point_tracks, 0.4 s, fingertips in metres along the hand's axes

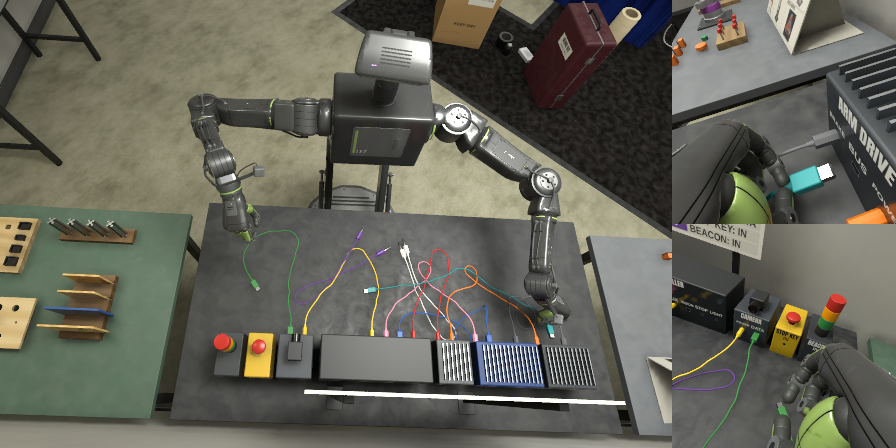R -227 19 1099, 33 41 85, -8 91 -41, 4, tips 17 33 106, 18 61 108, 6 44 74, -10 40 66, -21 39 59. L 676 320 1222, -4 72 69, -100 2 -8, 0, tips 16 -37 107, 19 -52 108, 7 -45 63, -10 -43 56, -22 -42 51. Base. Camera 1258, 6 -40 -92
0: (233.3, 211.5, 0.997)
1: (256.9, 225.9, 1.104)
2: (255.6, 233.5, 1.095)
3 thumb: (0.017, 0.033, 0.106)
4 index: (0.018, 0.061, 0.108)
5 middle: (0.006, 0.044, 0.074)
6 ring: (-0.010, 0.040, 0.066)
7 little: (-0.021, 0.039, 0.059)
10: (563.4, 301.2, 1.139)
11: (543.4, 323.0, 1.222)
12: (549.3, 322.7, 1.223)
13 thumb: (0.016, -0.037, 0.107)
14 index: (0.019, -0.052, 0.108)
15 middle: (0.007, -0.045, 0.063)
16 ring: (-0.010, -0.043, 0.056)
17 little: (-0.022, -0.042, 0.051)
base: (0.000, 0.000, 0.000)

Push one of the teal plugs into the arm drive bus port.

0: (233.3, 211.3, 0.997)
1: (257.0, 225.8, 1.104)
2: (255.6, 233.4, 1.095)
6 ring: (-0.010, 0.040, 0.065)
10: (564.2, 303.9, 1.135)
11: (543.5, 323.7, 1.223)
12: (549.5, 323.3, 1.224)
13 thumb: (0.018, -0.043, 0.105)
14 index: (0.020, -0.047, 0.106)
15 middle: (0.007, -0.045, 0.064)
17 little: (-0.021, -0.041, 0.052)
